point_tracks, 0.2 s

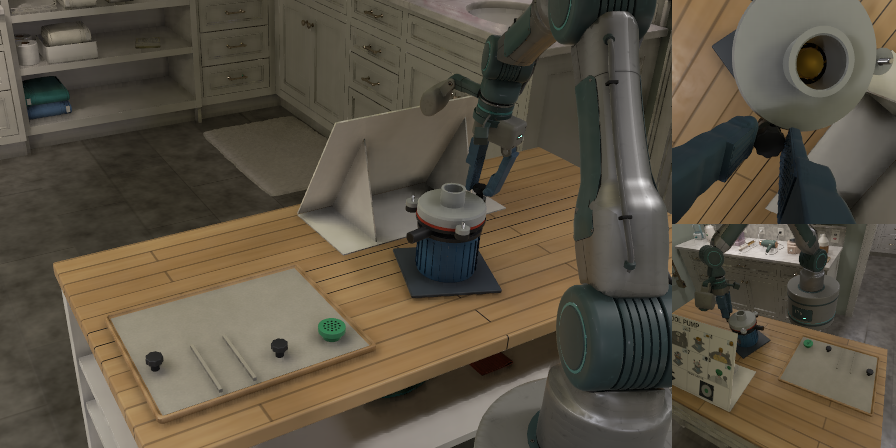R 260 -76 1483, -13 83 55, -75 -44 49, 25. Camera 805, 2 -88 -48
0: (489.2, 125.1, 1.417)
1: (484.3, 187.4, 1.472)
2: (464.2, 177.4, 1.494)

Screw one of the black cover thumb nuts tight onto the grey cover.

0: (488.4, 125.4, 1.414)
1: (480.7, 185.9, 1.474)
2: (473.9, 177.0, 1.497)
